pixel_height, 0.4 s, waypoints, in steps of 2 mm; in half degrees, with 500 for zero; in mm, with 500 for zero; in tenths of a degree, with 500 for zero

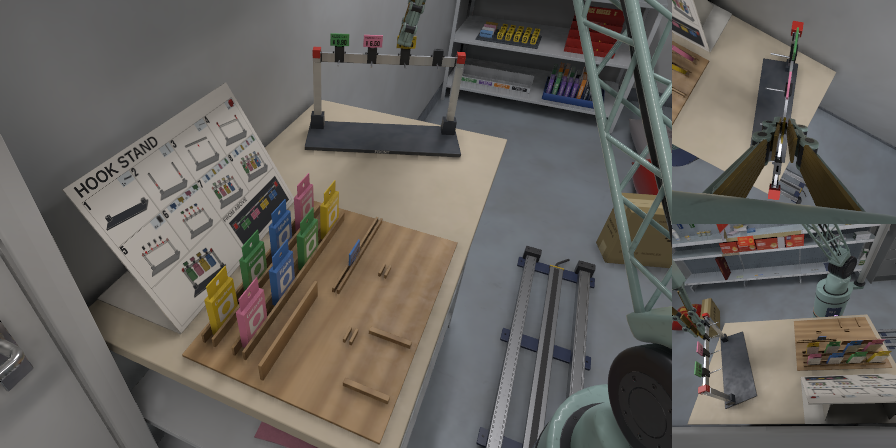R 180 398 1209, -22 98 2, 7 0 100, 14. Base. Camera 1529, 1 64 76, 100 -1 0

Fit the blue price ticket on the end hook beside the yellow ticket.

R408026575 B500500500
